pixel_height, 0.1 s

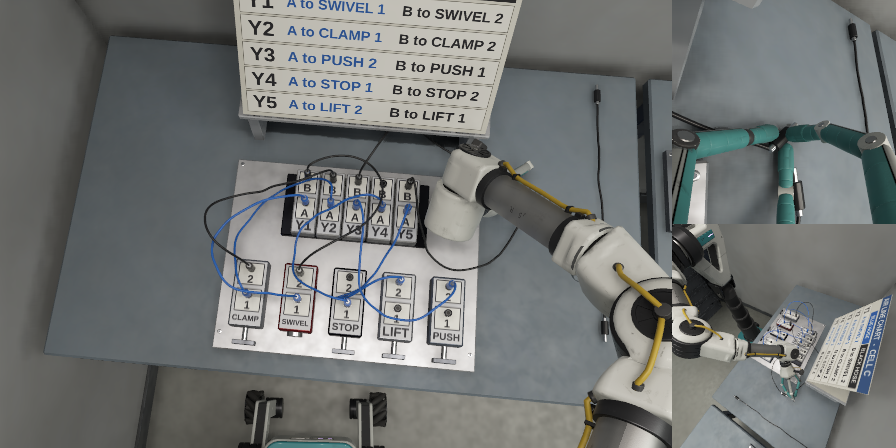R 338 1070 366, 56 70 44, 78 -27 -56, 9, tips 0 -13 198, 8 4 198, -9 7 199. Base. Camera 1083, -1 97 24, 100 1 0

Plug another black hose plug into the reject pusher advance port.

R516175015499500500491t500503499i497499499m502497499 B500500500
